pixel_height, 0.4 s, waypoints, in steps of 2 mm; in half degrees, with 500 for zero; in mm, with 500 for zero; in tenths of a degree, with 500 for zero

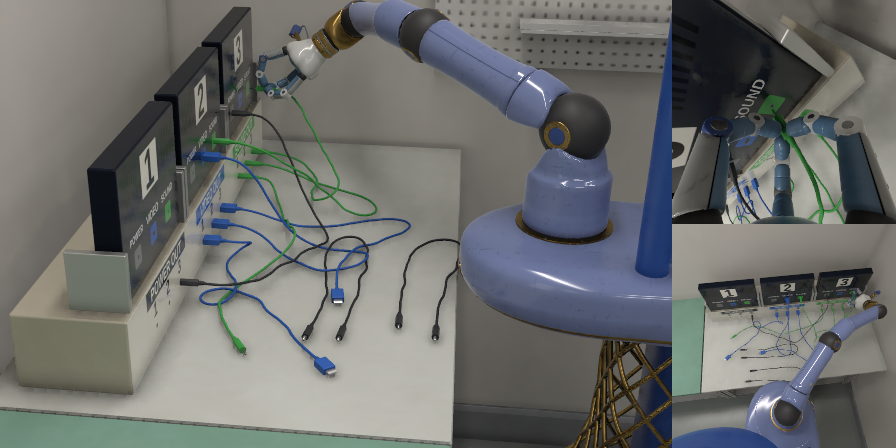R -147 675 2120, -79 61 1, 61 79 0, 8, tips 0 -12 131, 11 5 132, -11 4 131. Base. Camera 1645, 0 42 91, 100 -1 0

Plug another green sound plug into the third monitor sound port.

R262089484500502500492t500502500i480494482m521498483 B500500500
